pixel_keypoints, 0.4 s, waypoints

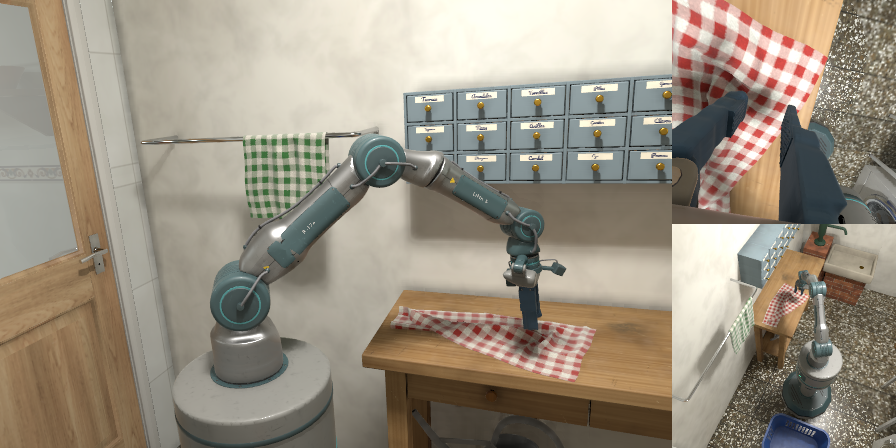R 467 238 1187, 17 96 21, -46 26 -85, 45. Camera 1509, -7 -97 -25

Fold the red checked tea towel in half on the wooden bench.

R729595441733659446731681439
